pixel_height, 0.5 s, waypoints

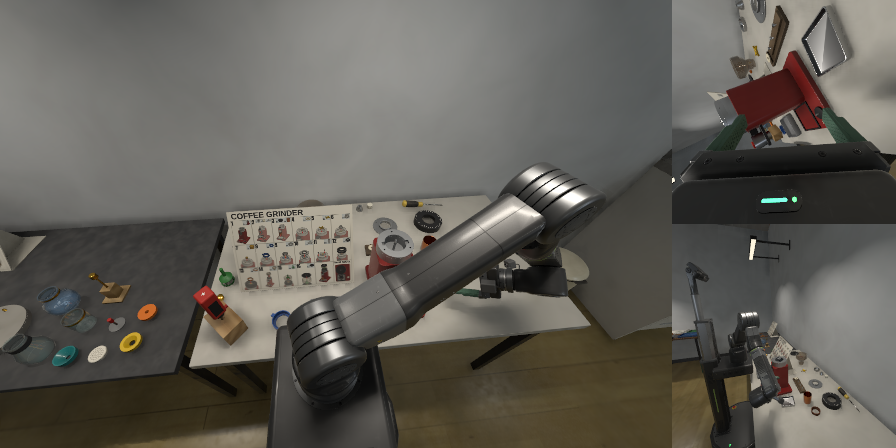R 373 670 408, -79 48 38, 33 86 -39, 110. Base. Camera 816, 0 72 69, 100 0 0

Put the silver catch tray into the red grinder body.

R457272129462508509500 B500500500
